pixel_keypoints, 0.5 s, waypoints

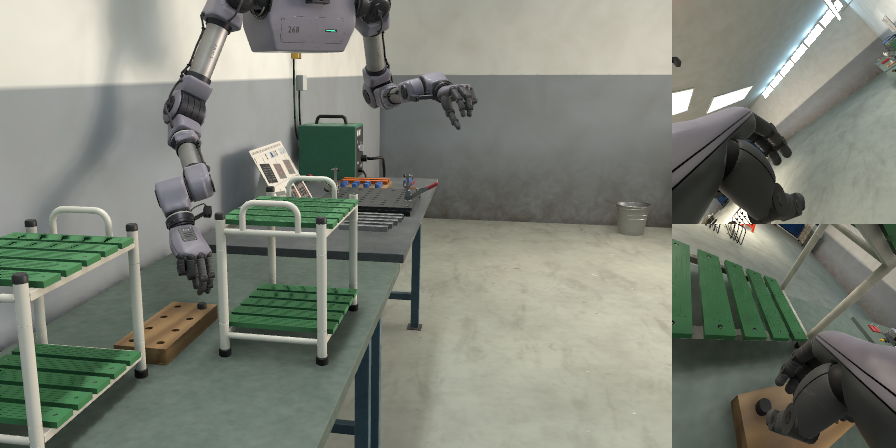R -305 139 1571, 1 98 21, 55 18 -82, 28, tips 15 26 124, 22 69 125, 5 69 126, -11 40 66, -27 37 60. L 342 -287 1905, 24 88 -41, -19 46 87, 43, tips 15 -18 124, 23 -76 126, 5 -75 126, -11 -40 66, -27 -38 60. Base. Camera 556, 0 -98 -21

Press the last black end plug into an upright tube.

R364533505362606505370613505t500500499i500500500r500500500l500500500 L610290500621351498627332502t500500500i500500500m500500500r500499499l500500499 B500500500
